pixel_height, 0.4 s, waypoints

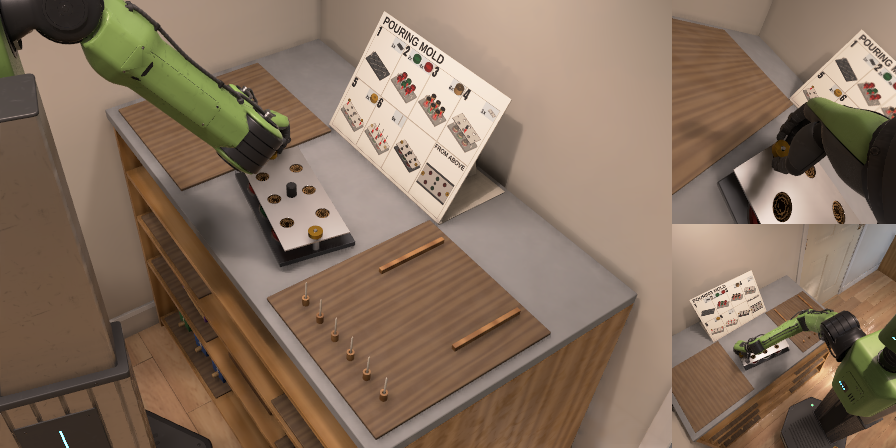R -133 1056 1328, 5 100 3, 60 -6 80, 26, tips 15 25 125, 24 67 125, 6 66 126, -10 40 66. Base. Camera 1120, 1 69 72, 100 -1 0

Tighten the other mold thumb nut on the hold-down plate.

R270150063498584509479t505537484i498484494m499484493r500500497 B500500500
